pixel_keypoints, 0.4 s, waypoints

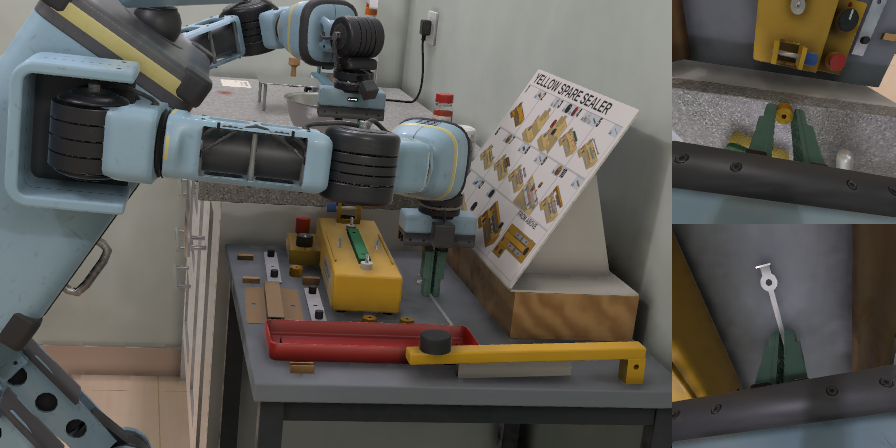R 147 99 1739, -8 96 25, 98 4 17, 4. L 17 -112 1925, -9 96 25, -99 -7 -9, 19. Base. Camera 536, 9 -96 -25

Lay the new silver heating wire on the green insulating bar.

R590416497576529498588530497 L515298500500400500519403500
